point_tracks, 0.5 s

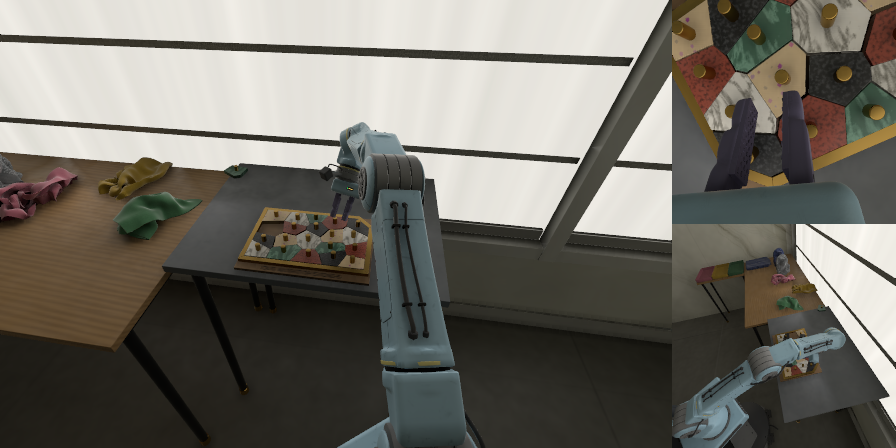R 0 -28 859, -30 95 5, -89 -29 35, 21. Base. Head -27 40. Camera 1446, 0 -77 -64
0: (348.6, 168.1, 0.854)
1: (342.0, 214.5, 0.852)
2: (328.0, 210.1, 0.867)
base: (0.000, 0.000, 0.000)
head: (-0.470, 0.698)

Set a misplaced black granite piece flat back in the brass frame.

0: (389.9, 178.7, 0.880)
1: (362.0, 213.8, 0.868)
2: (353.3, 205.8, 0.895)
